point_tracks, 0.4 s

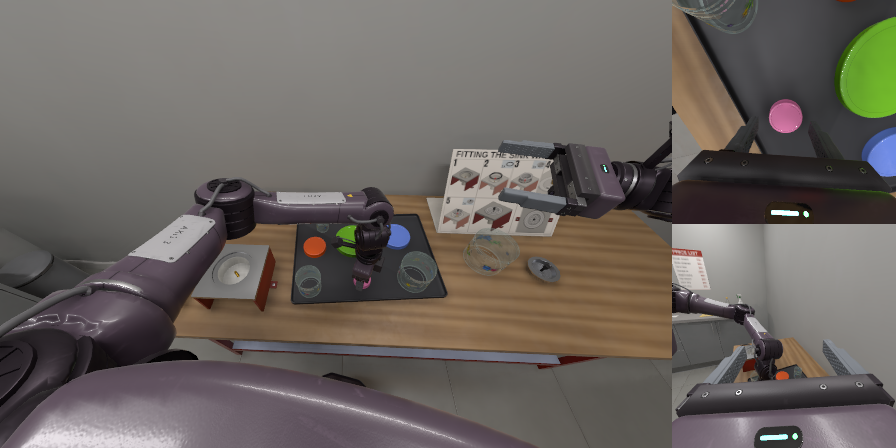R 284 -90 367, -93 -24 29, 36 -78 51, 110. L 85 158 687, 1 63 77, 38 -72 58, 72. Base. Camera 680, 0 -64 -77
0: (601.2, 181.9, 0.332)
1: (509.2, 196.8, 0.334)
2: (507.0, 144.3, 0.400)
10: (366.7, 254.0, 0.594)
11: (367.1, 262.3, 0.714)
12: (357.8, 287.9, 0.660)
base: (0.000, 0.000, 0.000)

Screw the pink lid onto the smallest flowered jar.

0: (601.3, 182.0, 0.332)
1: (509.4, 196.8, 0.334)
2: (507.1, 144.3, 0.400)
10: (365.8, 255.3, 0.604)
11: (366.4, 263.3, 0.724)
12: (357.2, 288.6, 0.670)
